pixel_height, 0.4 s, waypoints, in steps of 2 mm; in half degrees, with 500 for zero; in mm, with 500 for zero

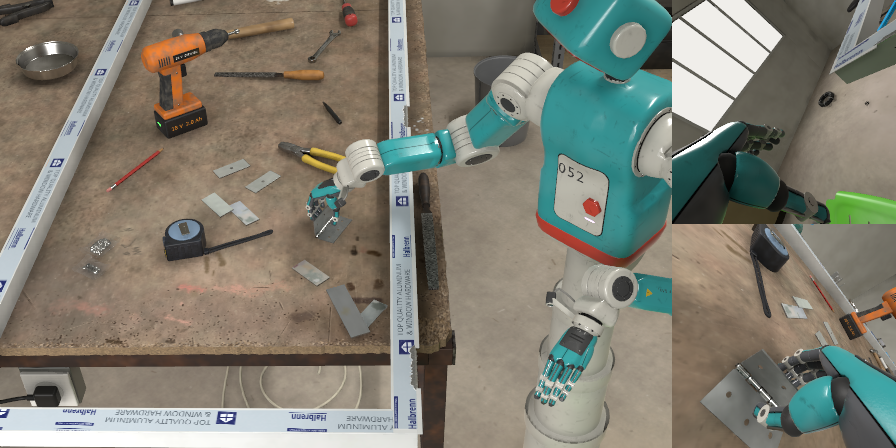R -69 1068 1342, -4 100 -6, -88 0 47, 30, tips 10 10 82, 14 52 83, 3 48 83, -8 50 81, -18 48 72. L 263 1008 867, -25 94 -24, 56 34 76, 63, tips 10 8 81, 14 -69 82, 3 -70 83, -8 -70 80, -19 -69 68. Camera 1970, -3 63 78, 100 4 0

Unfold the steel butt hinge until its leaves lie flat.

R323217451500500500480t500511500i500488500m500492500r500491500l500493500 L551384481501501499500
